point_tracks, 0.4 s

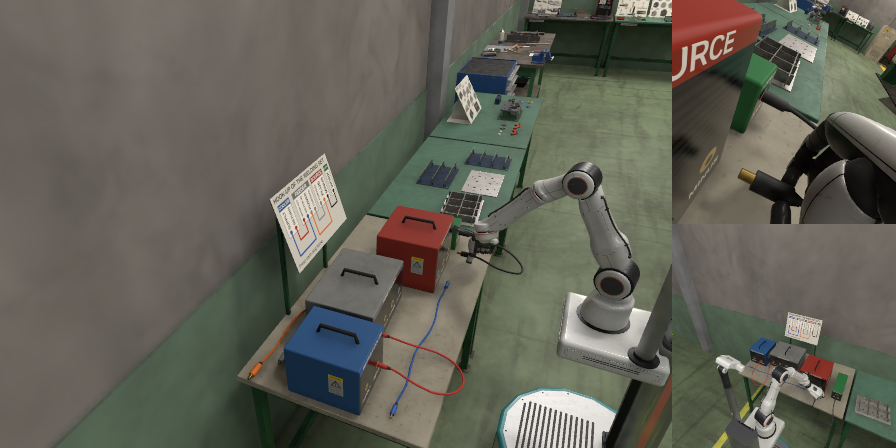R 594 151 2133, -12 79 61, 47 -49 73, 7, tips 25 46 154, 25 84 156, 9 64 89, -14 61 80, -31 59 72. Base. Camera 1318, -3 -85 -52
0: (477.9, 236.4, 2.060)
1: (468.9, 259.0, 2.123)
2: (470.5, 255.7, 2.142)
3: (0.025, 0.046, 0.154)
4: (0.025, 0.084, 0.156)
5: (0.009, 0.064, 0.089)
6: (-0.014, 0.061, 0.080)
7: (-0.031, 0.059, 0.072)
base: (0.000, 0.000, 0.000)

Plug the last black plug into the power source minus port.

0: (472.0, 235.0, 2.068)
1: (464.0, 257.3, 2.133)
2: (465.2, 254.8, 2.147)
3: (0.026, 0.066, 0.145)
4: (0.029, 0.065, 0.146)
6: (-0.014, 0.060, 0.080)
7: (-0.030, 0.059, 0.072)
